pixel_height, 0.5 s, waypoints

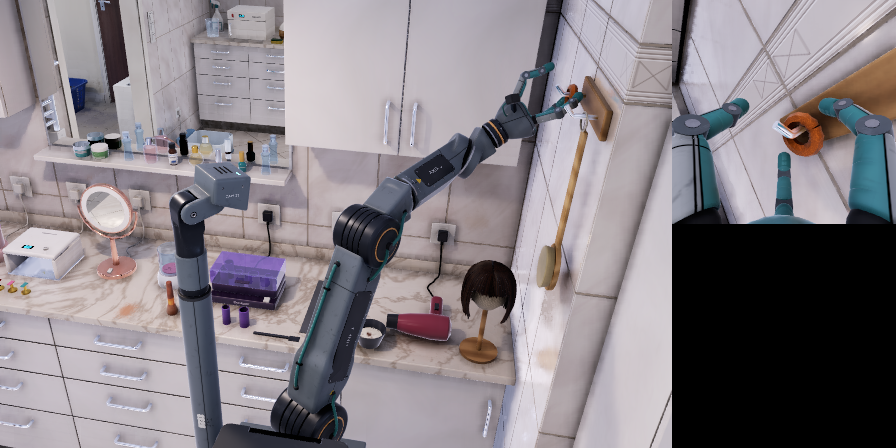R 486 378 1286, 82 -54 19, 57 74 -35, 89, tips 0 -52 147, 45 26 147, -46 27 147. Camera 1267, 1 49 87, 100 -3 0

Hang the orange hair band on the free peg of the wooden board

R548091882500500500506t500497500i503502500m497501500
